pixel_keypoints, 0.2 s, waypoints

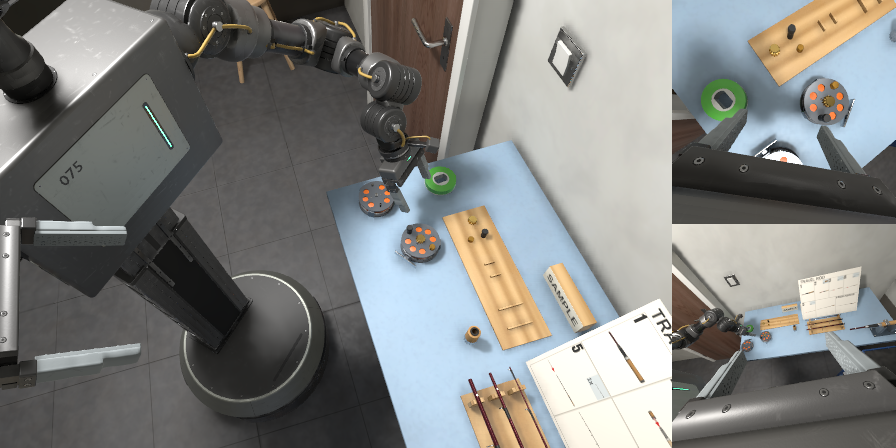R -197 61 412, 82 2 58, 32 81 -48, 110. L 185 -78 1067, 43 63 65, -53 75 -39, 98. Base. Camera 999, -9 -49 -87

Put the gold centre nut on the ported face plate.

R123615500274511500287701500 L585397477585480487605424489 B500500500
